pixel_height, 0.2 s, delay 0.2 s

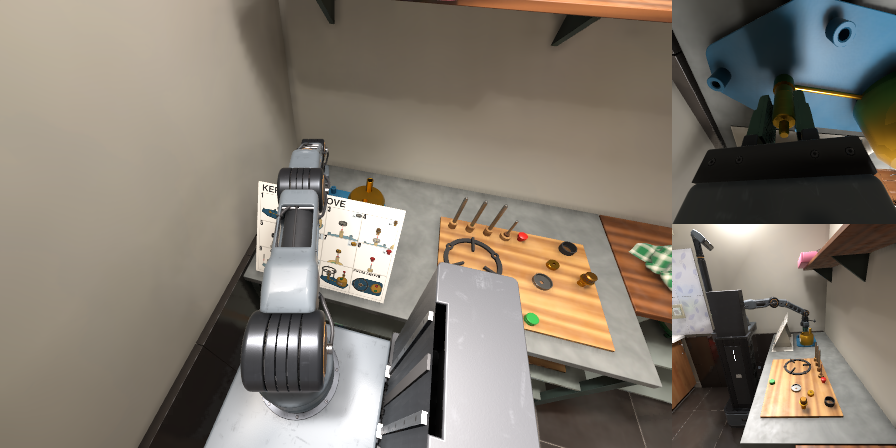R -72 759 742, 0 100 0, 100 0 5, 25. Base. Head -75 52. Camera 835, 0 79 61, 100 0 0

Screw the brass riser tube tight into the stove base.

R316191076500577500496 B500500500 E500500
